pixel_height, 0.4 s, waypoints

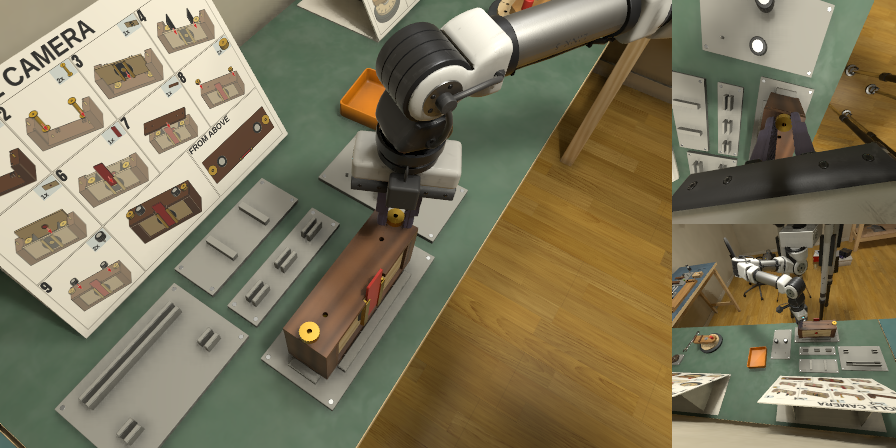R 78 535 350, 0 100 0, 99 0 -14, 21. Camera 636, 1 85 53, 100 -1 0

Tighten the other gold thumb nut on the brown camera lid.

R395214101501575500494
